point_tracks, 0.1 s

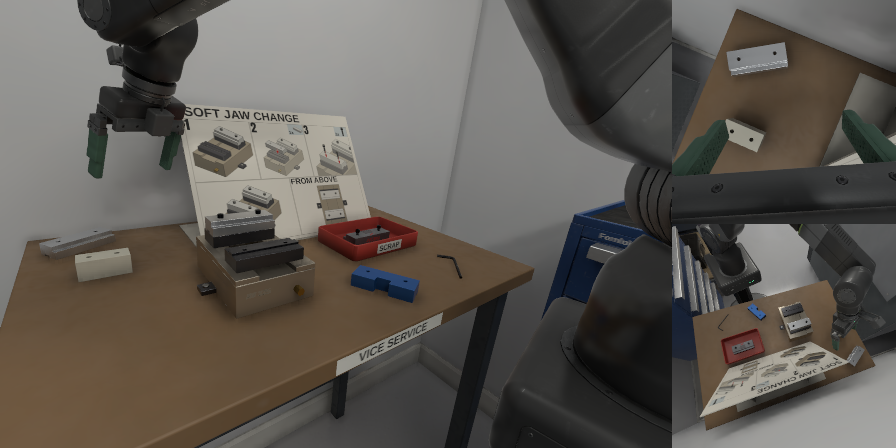R -336 -99 553, -43 79 44, 43 -25 87, 110. Camera 265, 7 -95 -31
0: (146.3, 95.1, 0.500)
1: (91.6, 168.0, 0.497)
2: (167.3, 160.6, 0.610)

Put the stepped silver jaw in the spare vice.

0: (113.7, 107.0, 0.508)
1: (58.7, 178.9, 0.502)
2: (137.6, 169.1, 0.617)
